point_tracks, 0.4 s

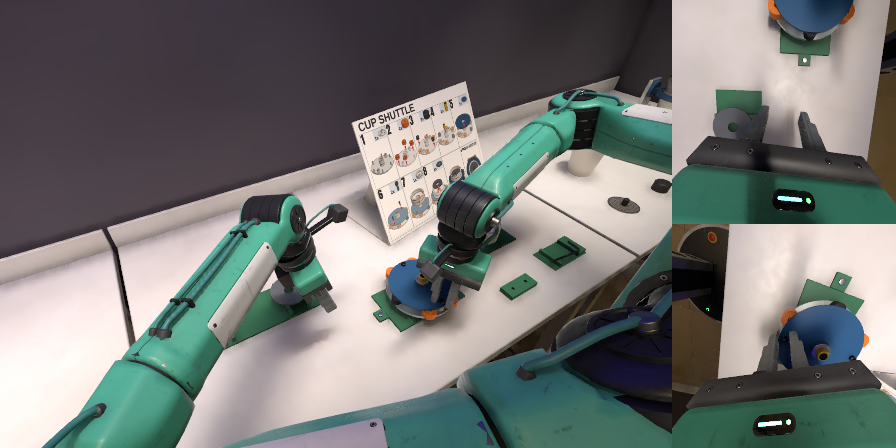R 201 139 696, 0 78 63, -86 -32 40, 17. L -22 127 667, 32 64 70, 39 59 -71, 44. Base. Camera 1471, 0 -77 -64
0: (454.8, 250.4, 0.621)
1: (451.4, 300.9, 0.688)
2: (432.3, 293.0, 0.703)
10: (296.8, 254.9, 0.582)
11: (329.4, 306.5, 0.644)
12: (316.5, 280.8, 0.689)
base: (0.000, 0.000, 0.000)

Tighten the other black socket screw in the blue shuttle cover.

0: (454.4, 250.1, 0.621)
1: (450.3, 300.1, 0.690)
2: (433.2, 293.2, 0.703)
10: (296.8, 254.9, 0.582)
11: (329.4, 306.5, 0.644)
12: (316.5, 280.7, 0.690)
